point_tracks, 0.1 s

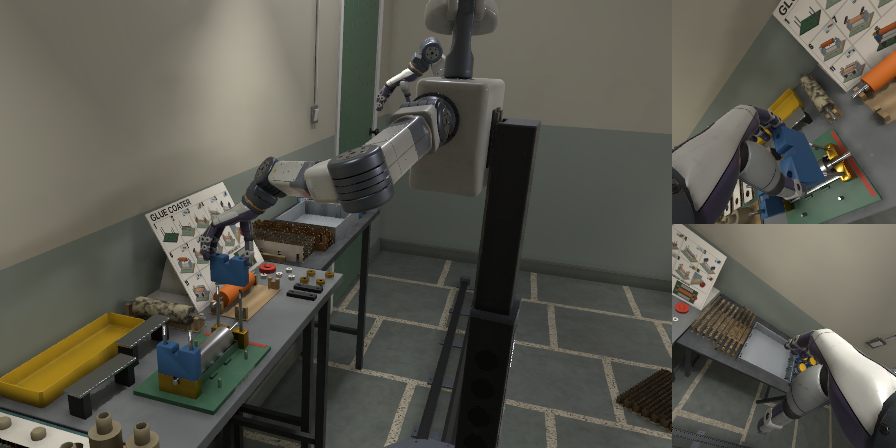R 202 -394 1882, -4 95 30, -91 -15 38, 96, tips 15 -12 123, 21 106 124, 4 106 125, -13 107 122, -28 104 102. L -243 76 1268, -9 99 14, 95 13 -28, 82, tips 15 -1 125, 21 -97 125, 4 -98 126, -12 -93 122, -28 -94 108. Base. Camera 701, 4 -95 -30
0: (396.5, 71.4, 1.845)
1: (410.5, 109.1, 1.860)
2: (378.1, 106.5, 1.903)
3: (0.015, -0.012, 0.123)
4: (0.021, 0.106, 0.124)
5: (0.004, 0.106, 0.125)
6: (-0.013, 0.107, 0.122)
7: (-0.028, 0.104, 0.102)
10: (232.6, 204.4, 1.251)
11: (249.4, 259.3, 1.253)
12: (209.8, 252.9, 1.282)
13: (0.015, -0.001, 0.125)
14: (0.021, -0.097, 0.125)
15: (0.004, -0.098, 0.126)
16: (-0.012, -0.093, 0.122)
17: (-0.028, -0.094, 0.108)
base: (0.000, 0.000, 0.000)

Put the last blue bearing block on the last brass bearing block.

0: (396.6, 71.4, 1.845)
1: (410.5, 109.1, 1.860)
2: (378.1, 106.5, 1.903)
10: (232.7, 207.5, 1.252)
11: (246.5, 261.8, 1.257)
12: (212.7, 256.4, 1.281)
13: (0.015, -0.032, 0.124)
14: (0.020, -0.075, 0.126)
15: (0.005, -0.086, 0.126)
16: (-0.012, -0.093, 0.121)
17: (-0.028, -0.094, 0.107)
